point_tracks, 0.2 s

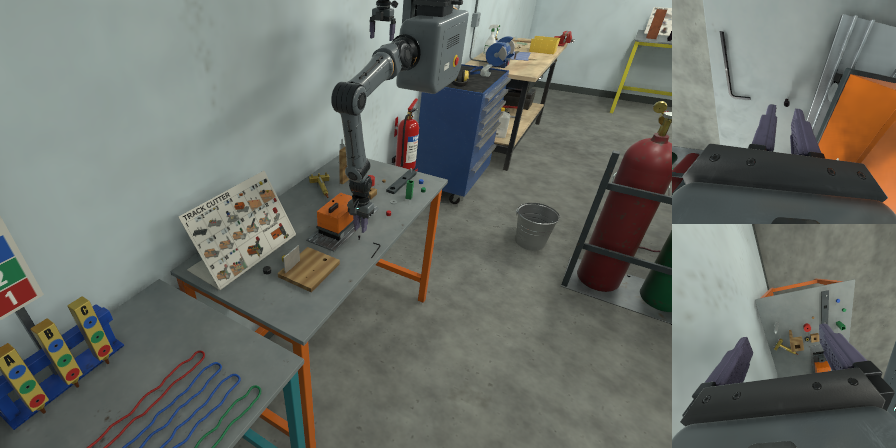R 221 -903 2064, 1 82 57, 84 31 -46, 94. L 101 15 1763, 3 82 57, -84 -29 46, 23. Base. Camera 1079, -1 -82 -57
0: (382.2, 8.1, 1.996)
1: (370.6, 34.5, 2.090)
2: (391.5, 37.0, 2.038)
10: (359.8, 201.8, 1.695)
11: (355.1, 225.1, 1.773)
12: (364.2, 228.2, 1.753)
base: (0.000, 0.000, 0.000)

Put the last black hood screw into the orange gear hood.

0: (382.2, 8.2, 1.996)
1: (370.6, 34.6, 2.090)
2: (391.5, 37.1, 2.039)
10: (359.2, 205.4, 1.703)
11: (354.3, 228.4, 1.781)
12: (363.4, 231.6, 1.762)
